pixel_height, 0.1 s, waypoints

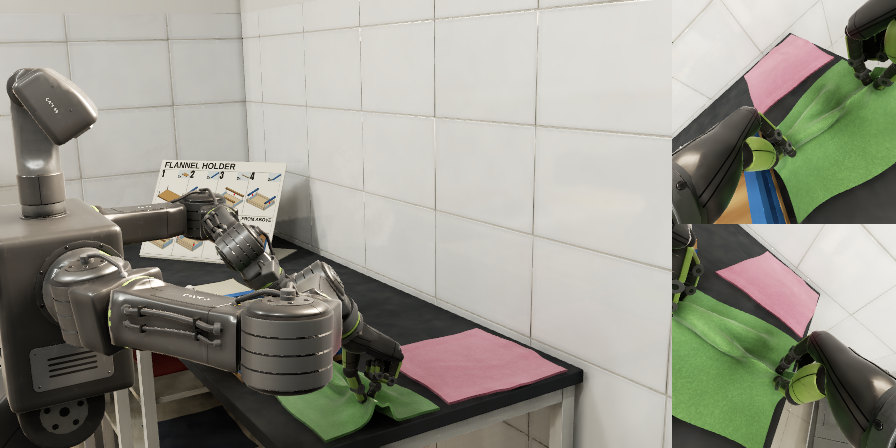R 33 506 1089, -5 100 6, 85 1 53, 0, tips 17 39 123, 20 55 124, 7 45 63, -10 43 56, -22 42 51. L -64 494 1232, 1 100 -7, -92 -2 -39, 0, tips 12 -55 120, 22 -43 123, 6 -71 124, -10 -43 56, -22 -42 51. Base. Camera 549, -1 21 98, 100 3 0

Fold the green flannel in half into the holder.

R367385058500500500500t500518493i500481492m500500500r500500500l500500500 L306348065t507476486i495513493m500513496r500500500l500500500 B500500500
